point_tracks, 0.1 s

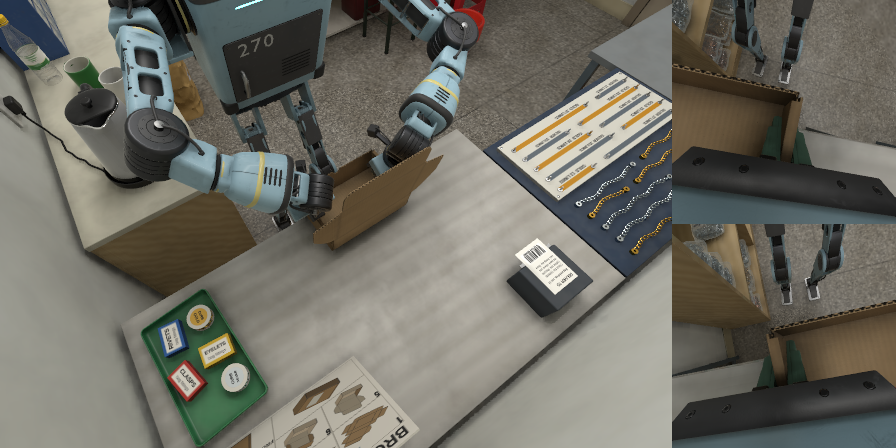R -84 -41 920, -21 12 97, 83 -50 24, 9. L 121 -156 973, -22 10 97, 83 -50 24, 9. Base. Camera 816, -3 -47 -88
0: (310.3, 199.9, 0.803)
1: (299.6, 210.5, 0.916)
2: (308.7, 205.3, 0.923)
10: (393.2, 156.2, 0.857)
11: (381.2, 166.3, 0.977)
12: (373.1, 170.9, 0.970)
base: (0.000, 0.000, 0.000)

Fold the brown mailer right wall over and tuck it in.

0: (317.4, 210.2, 0.794)
1: (305.3, 218.0, 0.907)
2: (313.6, 213.2, 0.913)
10: (400.9, 164.9, 0.848)
11: (389.4, 172.1, 0.970)
12: (377.3, 179.2, 0.959)
